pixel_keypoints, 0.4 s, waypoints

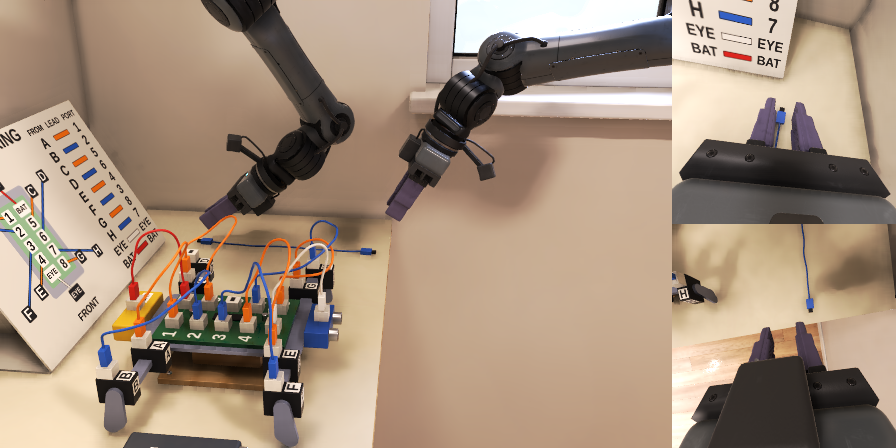R 101 -29 1084, -49 78 39, 12 -38 92, 32. L -229 -14 1202, -80 51 32, 12 -38 92, 24. Base. Camera 504, 0 -92 -38

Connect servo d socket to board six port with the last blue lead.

R599384500559481499560464503 L424443502377485502370498502 B500500500
